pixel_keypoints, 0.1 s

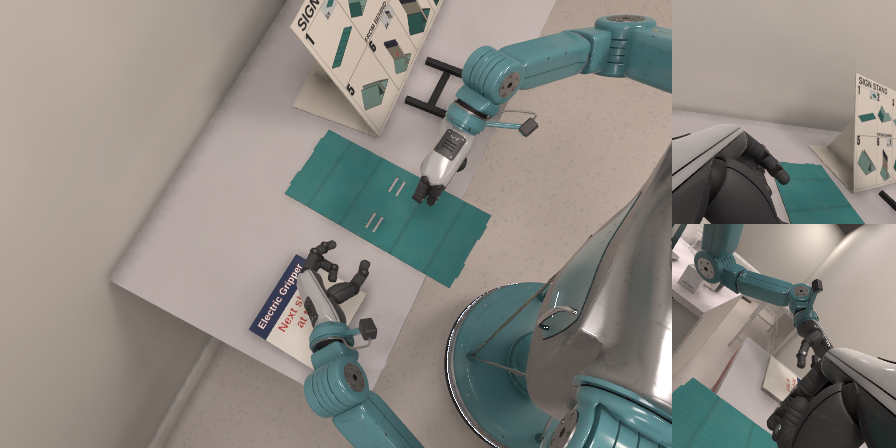R 160 -42 920, -10 54 84, -62 62 -47, 0, tips 21 45 80, 17 48 125, 6 44 74. L 15 53 889, 51 -56 65, 84 49 -24, 31, tips 15 -14 124, 15 -77 126, 6 -43 74. Base. Camera 973, -8 -32 -94

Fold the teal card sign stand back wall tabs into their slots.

R611405505595469503589479502t500500500i500500500m500500501 L468617514521552507496530505t500497500i500501500m500500499 B500500500
